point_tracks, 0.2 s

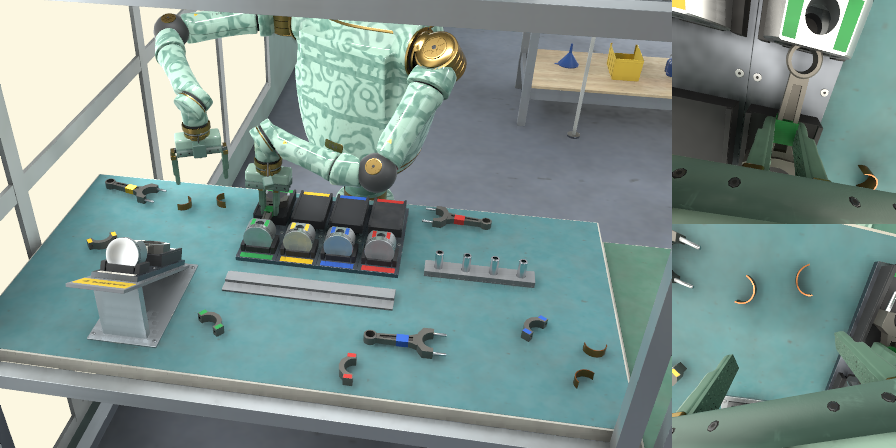R -343 -123 1970, 0 82 57, 97 -14 20, 110. L -171 -37 1986, -2 83 56, -99 -11 13, 21. Base. Camera 1152, 1 -82 -57
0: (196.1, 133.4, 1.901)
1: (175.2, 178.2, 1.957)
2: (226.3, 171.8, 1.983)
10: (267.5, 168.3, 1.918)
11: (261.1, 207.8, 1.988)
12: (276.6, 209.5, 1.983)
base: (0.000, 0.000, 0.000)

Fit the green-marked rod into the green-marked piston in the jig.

0: (196.2, 133.3, 1.901)
1: (175.3, 178.2, 1.957)
2: (226.4, 171.8, 1.983)
10: (267.0, 169.0, 1.913)
11: (264.6, 209.0, 1.982)
12: (272.1, 209.8, 1.980)
